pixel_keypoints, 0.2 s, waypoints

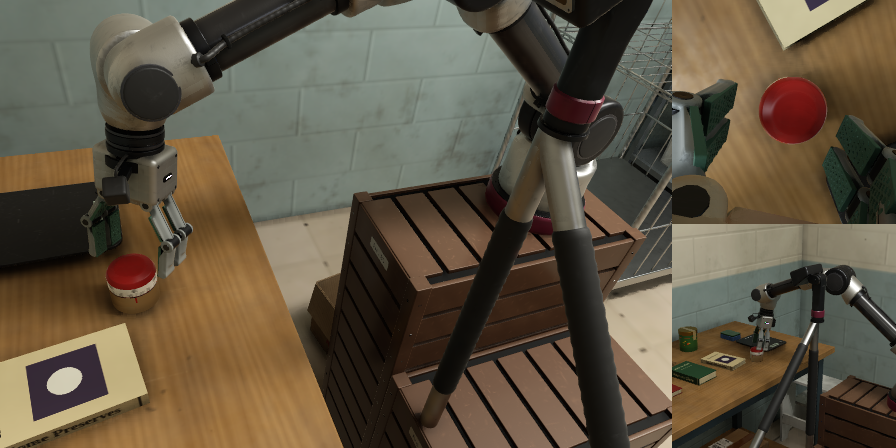R -256 34 675, -17 85 50, -95 -28 14, 84. Camera 572, 11 -75 -65

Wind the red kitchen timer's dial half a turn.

R296418494340554506262530488
